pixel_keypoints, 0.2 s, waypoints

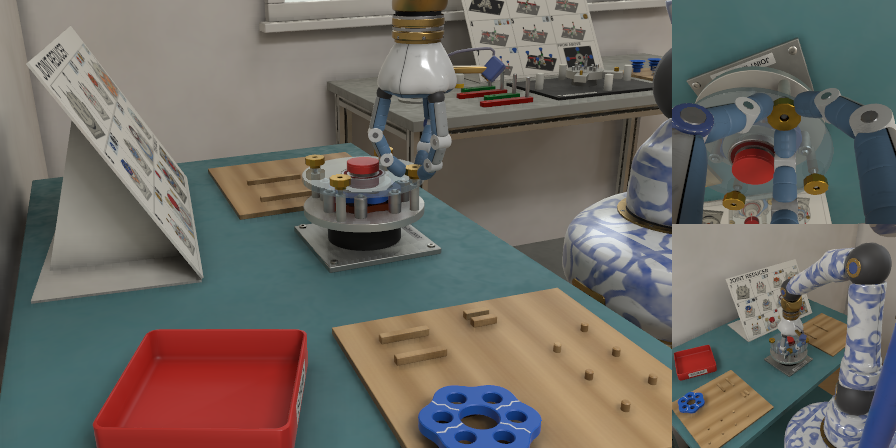R 97 -72 876, 2 93 36, -51 32 -80, 20, tips 0 -18 146, 16 8 146, -15 10 146. Base. Camera 361, -3 -93 -36

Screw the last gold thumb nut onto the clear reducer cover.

R580263501585408489569413513t500510496i485493492m512490493 B500500500
